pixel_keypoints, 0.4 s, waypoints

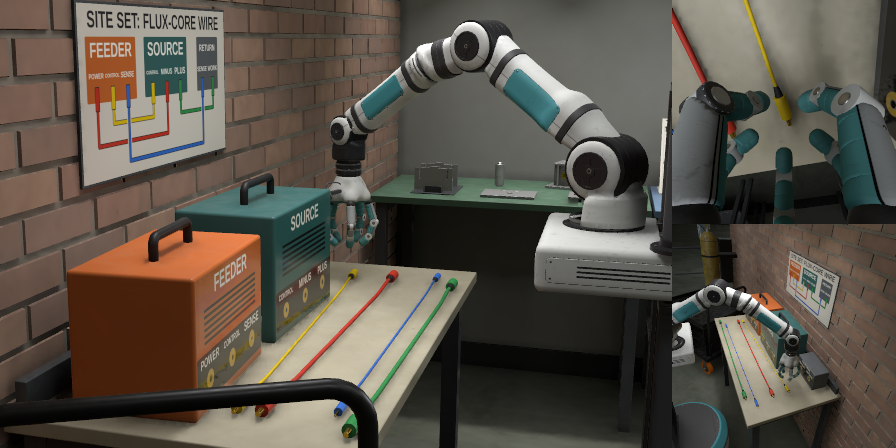R 28 34 2185, 0 98 19, -9 -19 98, 52, tips 0 -34 147, 32 -10 147, 20 28 147, -20 28 147, -32 -11 147. Base. Camera 1359, 1 -98 -20

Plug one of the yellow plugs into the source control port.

R517501505519583504515571506t500500499i500500500m500500500r500500500l500500500 B500500500
